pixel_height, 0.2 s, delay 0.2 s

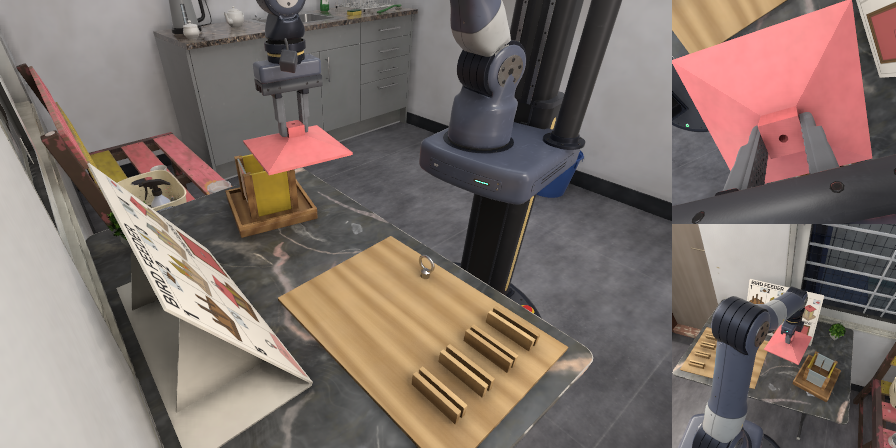R -91 274 724, 0 100 0, -90 0 -44, 31. Base. Camera 545, -2 57 82, 100 4 0

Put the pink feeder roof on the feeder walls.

R270109280501506500469
